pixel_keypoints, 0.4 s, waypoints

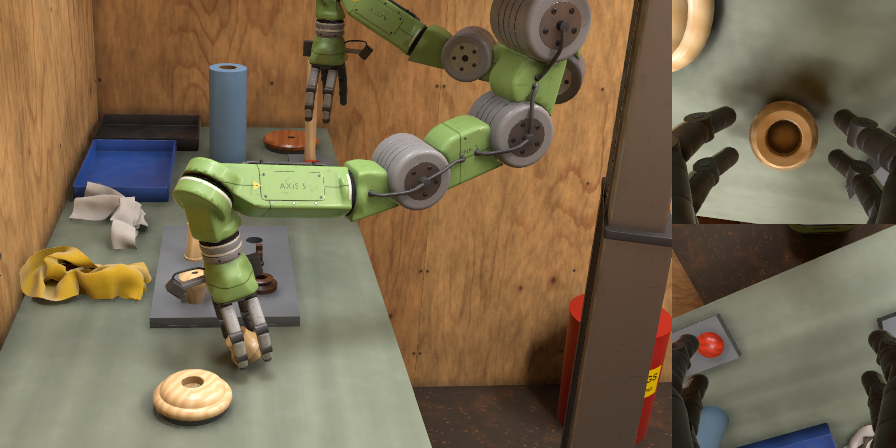R -19 -244 1959, -4 92 38, -24 36 -90, 126, tips 18 -74 147, 18 74 147, -18 74 147, -18 -74 147. L -135 176 1403, 17 89 43, -33 -36 87, 75, tips 19 46 147, 18 -45 147, -18 -46 146, -18 46 147. Base. Camera 735, 4 -92 -38

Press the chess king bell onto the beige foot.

R492239500 L374585497402655501417700501t500500500i500500500m500500501r500500500 B500500500
